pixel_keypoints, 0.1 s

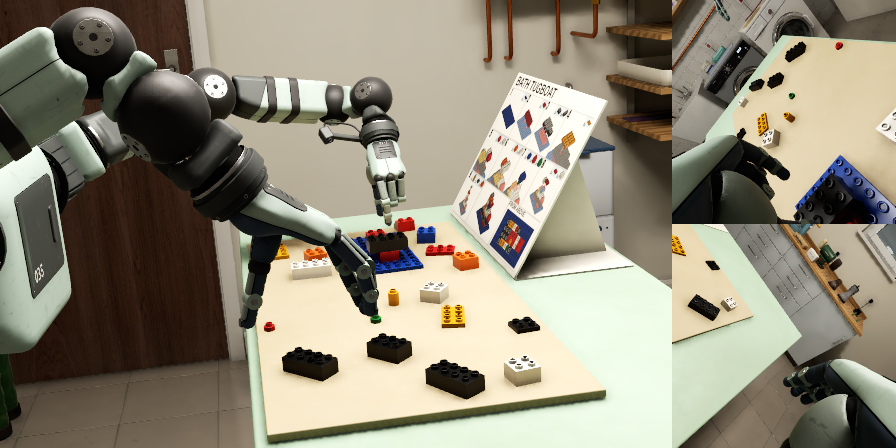R -26 71 785, 8 96 27, 97 -14 20, 81, tips 13 -10 103, 18 89 104, 3 89 105, -11 90 102. L 78 -17 1502, 9 96 27, -16 -25 95, 28, tips 13 -12 105, 13 -69 106, 5 -37 62, -8 -34 55. Base. Camera 490, -8 -96 -27

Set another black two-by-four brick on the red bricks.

R456418500411638500526610500 L544374475546478481555492471t500512500i500491500m500500500r500500500 B500500500
